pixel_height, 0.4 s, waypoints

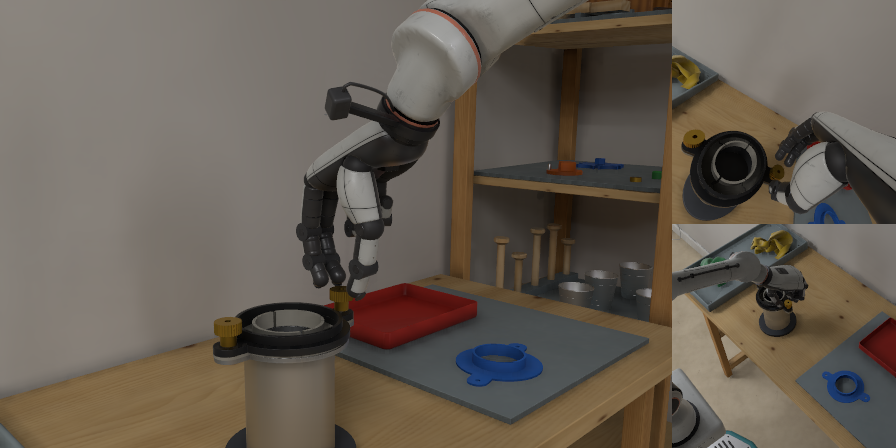R 7 203 762, -2 100 2, -55 -3 83, 34, tips 21 38 176, 33 94 178, 9 94 178, -14 57 94, -30 55 84. Base. Camera 404, 0 18 98, 100 0 0

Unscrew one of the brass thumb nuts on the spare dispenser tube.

R340274201501558499499t500500500i500500500m500500500r500501499l500500500 B500500500
